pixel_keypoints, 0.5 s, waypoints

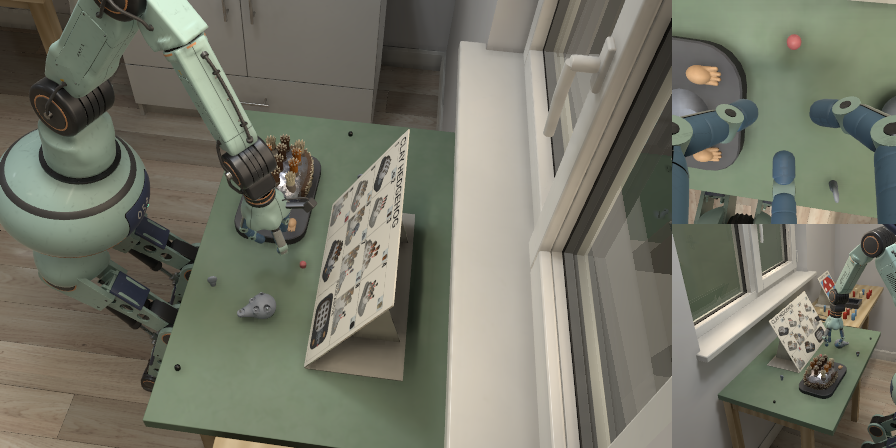R -126 28 1404, 10 54 83, -54 74 -41, 42, tips 0 -29 147, 25 15 147, -25 15 147. Base. Camera 1210, 2 -63 -78

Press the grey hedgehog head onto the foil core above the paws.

R401520461440541458410580470t500490500i509505500m492504500 B500500500
